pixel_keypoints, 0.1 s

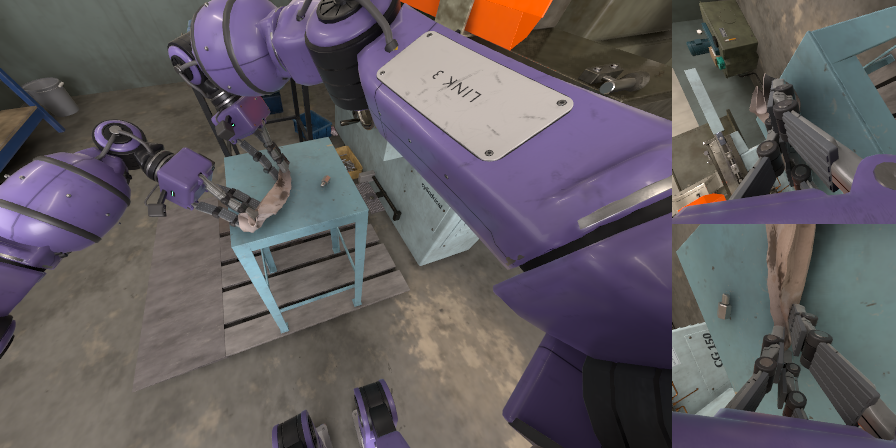R -141 -148 567, 45 62 64, -85 8 52, 1. L -185 -22 484, 82 49 30, -51 39 77, 0. Camera 1201, 0 -58 -81

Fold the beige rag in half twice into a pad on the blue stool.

R407351513445411505437415512 L357445530410489514412483513
